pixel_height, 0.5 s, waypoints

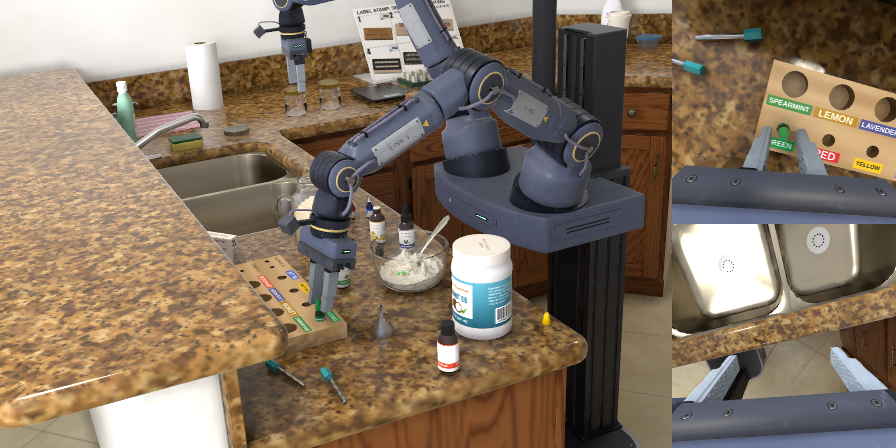R -139 492 2286, 0 100 0, -24 0 97, 110. L -74 669 1344, -18 98 -11, -55 -1 84, 29. Base. Camera 732, -3 37 93, 100 7 0

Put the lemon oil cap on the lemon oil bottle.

R296082240 L332249126503494497516 B500500500
